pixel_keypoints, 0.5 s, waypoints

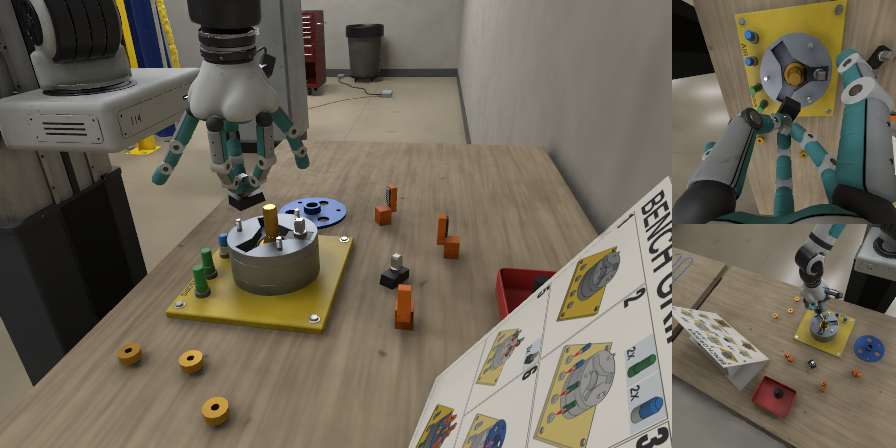R -121 -57 582, -3 84 55, 34 52 -78, 8, tips 0 -12 146, 89 -29 145, 8 10 146, -6 9 146, -97 -31 142. Base. Camera 392, -4 -89 -46

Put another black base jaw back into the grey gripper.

R403362567409481555412493568t500515491i501499500m490487490r510491492l496499497 B500500500
